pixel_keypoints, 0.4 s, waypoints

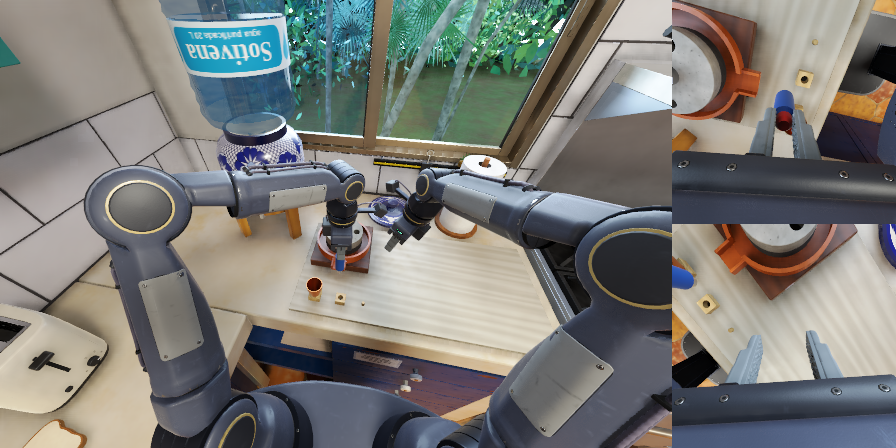R 163 48 650, -19 56 81, 68 -52 52, 45. L 13 74 624, 0 71 71, -3 70 -71, 17. Base. Camera 695, 0 -71 -71

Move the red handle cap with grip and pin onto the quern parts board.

R577487499551534500564515500 L507526498505575508506566489
